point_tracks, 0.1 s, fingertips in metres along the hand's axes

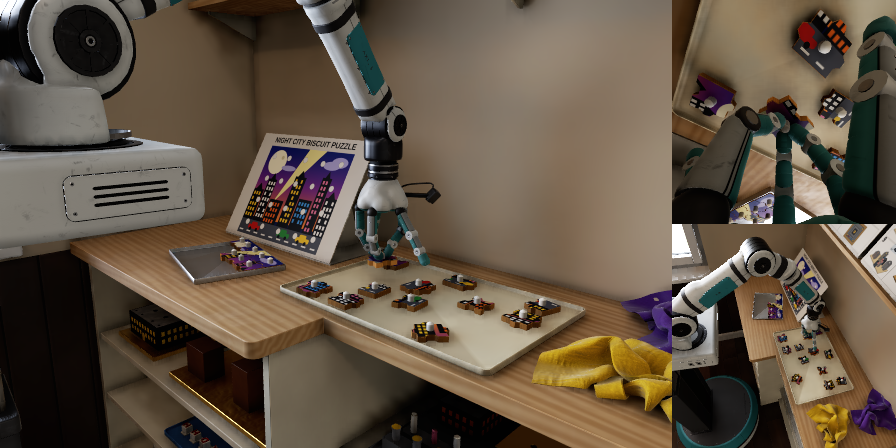R 92 56 1093, 0 97 23, -91 10 -40, 7, tips 0 -11 146, 103 -34 137, 7 10 146, -6 9 146, -101 -33 139. Base. Camera 371, 0 -97 -23
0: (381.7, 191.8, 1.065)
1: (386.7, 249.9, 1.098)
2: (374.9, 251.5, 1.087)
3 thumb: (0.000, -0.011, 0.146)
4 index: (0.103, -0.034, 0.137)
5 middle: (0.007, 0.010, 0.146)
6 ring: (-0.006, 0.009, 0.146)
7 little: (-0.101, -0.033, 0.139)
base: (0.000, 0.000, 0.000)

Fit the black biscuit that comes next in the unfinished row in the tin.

0: (360.2, 186.7, 1.074)
1: (364.5, 245.1, 1.103)
2: (354.7, 245.4, 1.101)
3 thumb: (0.000, -0.003, 0.141)
4 index: (0.100, -0.032, 0.141)
5 middle: (0.002, 0.003, 0.142)
6 ring: (-0.001, 0.002, 0.141)
7 little: (-0.098, -0.032, 0.141)
